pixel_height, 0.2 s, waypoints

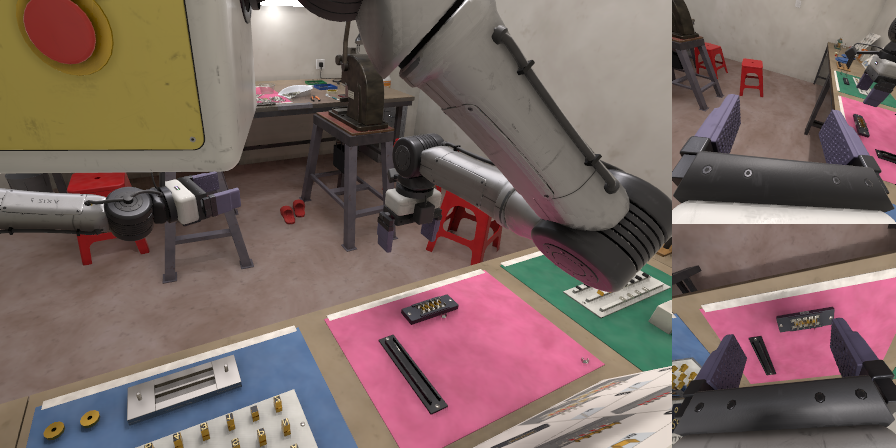R 157 402 639, 0 100 0, 91 0 42, 94. L -219 333 691, 77 0 64, 64 0 -77, 88. Base. Camera 554, 2 51 86, 100 -3 0

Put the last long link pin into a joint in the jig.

R399223181500500500500 L222189221500500500506 B500500500
